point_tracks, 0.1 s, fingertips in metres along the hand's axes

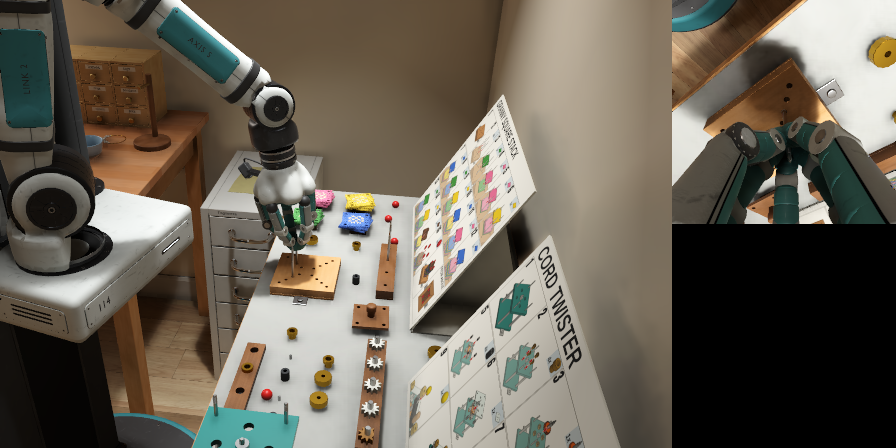R -73 30 1145, 14 88 46, 98 -6 -18, 0, tips 0 -5 145, 7 -3 146, 5 8 148, -3 8 147, -5 0 147. Base. Camera 658, 3 -87 -49
0: (281.6, 178.0, 1.090)
1: (287.8, 240.6, 1.146)
2: (298.9, 240.0, 1.143)
3 thumb: (0.000, -0.005, 0.145)
4 index: (0.007, -0.003, 0.146)
5 middle: (0.005, 0.008, 0.148)
6 ring: (-0.003, 0.008, 0.147)
7 little: (-0.005, 0.000, 0.147)
base: (0.000, 0.000, 0.000)

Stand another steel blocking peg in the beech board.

0: (281.7, 178.0, 1.090)
1: (288.0, 240.6, 1.146)
2: (299.1, 240.0, 1.142)
3 thumb: (0.000, -0.006, 0.145)
4 index: (0.008, -0.003, 0.146)
5 middle: (0.006, 0.008, 0.148)
6 ring: (-0.003, 0.009, 0.147)
7 little: (-0.006, 0.000, 0.146)
